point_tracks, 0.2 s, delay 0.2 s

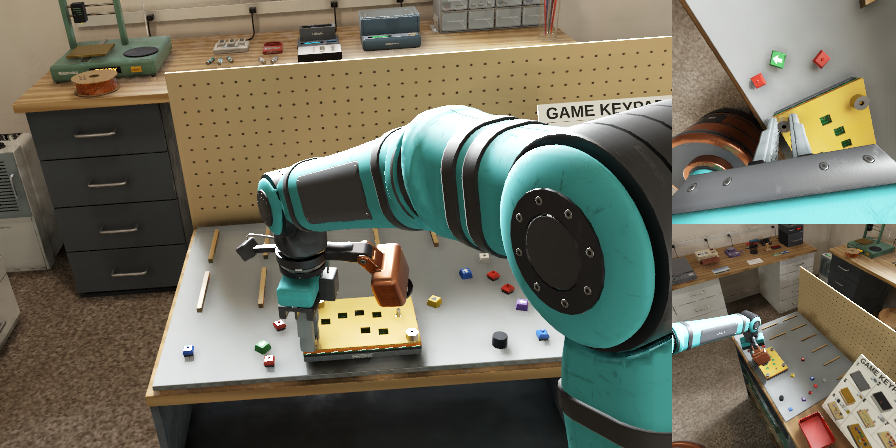R -38 163 1000, 6 87 49, 19 -49 85, 16. Base. Camera 1412, -6 -87 -49
0: (302.0, 266.3, 0.941)
1: (305.9, 344.6, 0.985)
2: (311.5, 328.6, 1.016)
base: (0.000, 0.000, 0.000)

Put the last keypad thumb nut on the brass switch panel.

0: (302.8, 268.0, 0.942)
1: (300.8, 343.4, 0.992)
2: (318.6, 333.5, 1.009)
